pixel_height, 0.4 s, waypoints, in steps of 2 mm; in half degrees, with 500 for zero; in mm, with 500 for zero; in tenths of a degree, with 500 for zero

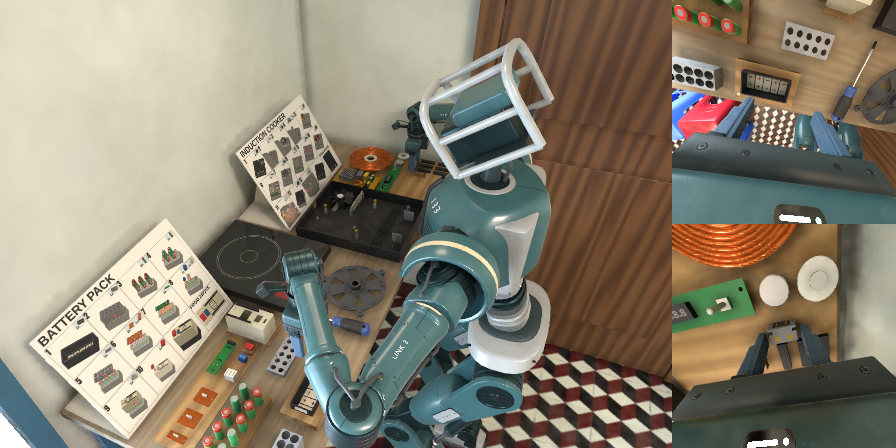R 244 1033 1582, 0 100 0, 40 0 91, 46. L -96 885 697, 0 100 1, 40 -1 91, 80. Base. Camera 1856, -3 64 77, 100 4 0

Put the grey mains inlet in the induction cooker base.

R413163411500502500462 L308335485501501500500
